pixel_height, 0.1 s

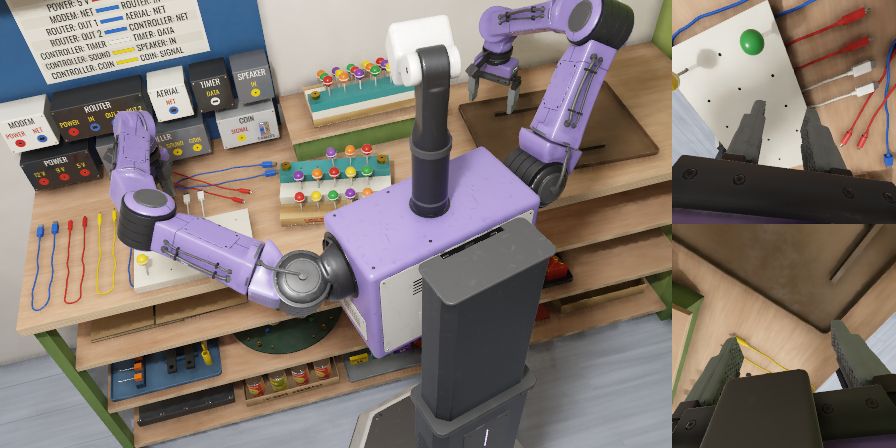R 298 988 1313, 0 100 0, 80 0 -60, 94. L -508 1025 1081, 1 100 0, 34 -1 94, 38. Base. Camera 1159, -7 73 68, 100 9 0

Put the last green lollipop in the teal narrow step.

R491100171500500500501 L139210115500500501500 B500500500
